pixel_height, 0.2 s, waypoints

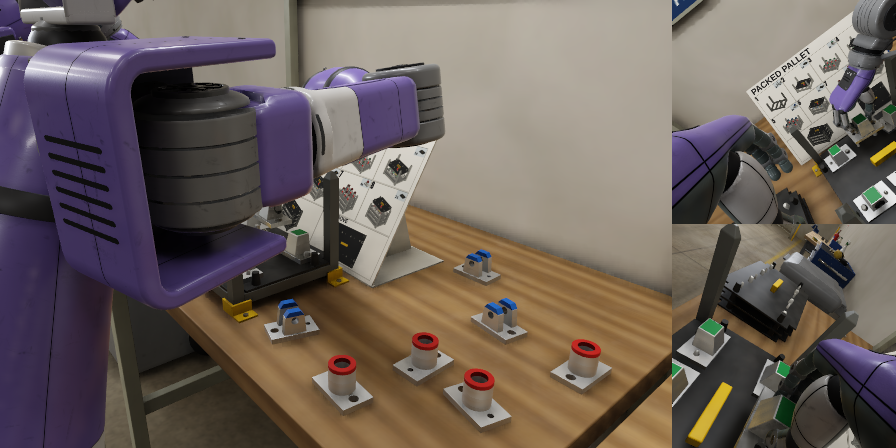R -124 331 972, 0 100 -1, -56 0 83, 26, tips 15 26 124, 23 67 125, 6 67 125, -11 44 55. L -350 145 1006, 0 100 0, -81 0 -59, 46, tips 15 -16 124, 24 -77 125, 6 -77 126, -10 -40 66. Base. Camera 451, 0 36 93, 100 0 0

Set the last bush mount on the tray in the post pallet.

R271210103501490500485t503524492i499488496m500489496r500499500 L150103306500500500501t500501500r500500500 B500500500
